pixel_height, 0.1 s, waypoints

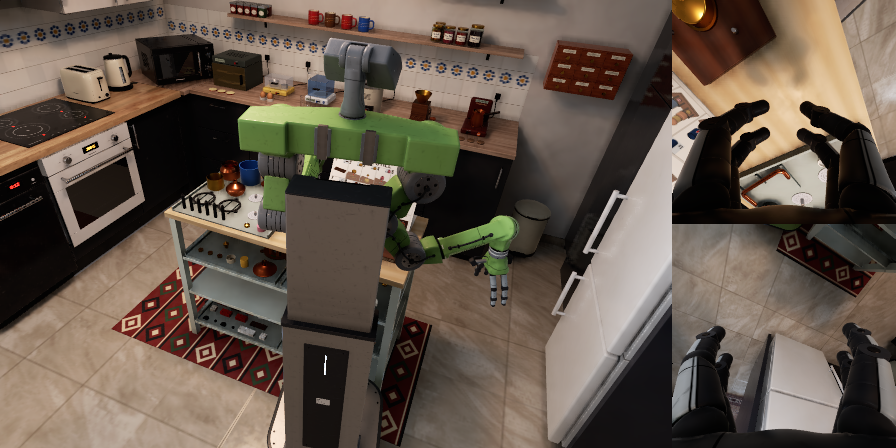R 592 985 1067, 10 100 1, -10 0 99, 126, tips 18 -74 147, 18 74 147, -18 74 147, -18 -74 147. L -43 988 1492, 1 100 0, -80 1 -60, 33, tips 18 25 146, 18 -24 147, -18 -25 147, -18 24 147. Base. Camera 1109, 3 58 82, 100 -6 0

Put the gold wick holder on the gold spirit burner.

R489286124499499500500t500500500i500500500m500500500r500500500 L289209116499471501502t500501500i500499500m500499500r500501500 B499500500
